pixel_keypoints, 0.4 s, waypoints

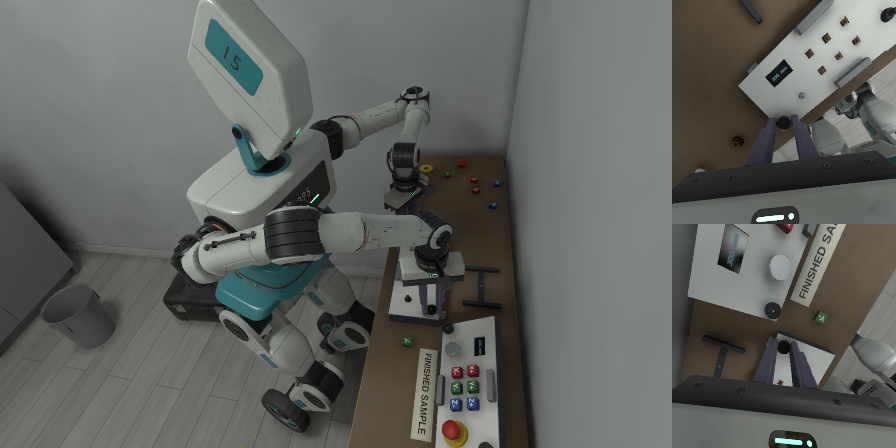R 228 200 952, 16 73 66, -99 11 12, 22. L 209 20 1152, 16 73 67, -72 54 -43, 30. Base. Camera 868, -16 -73 -67

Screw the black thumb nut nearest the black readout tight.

R594574501605621501583625501 L569461500564517498577501502 B500500500
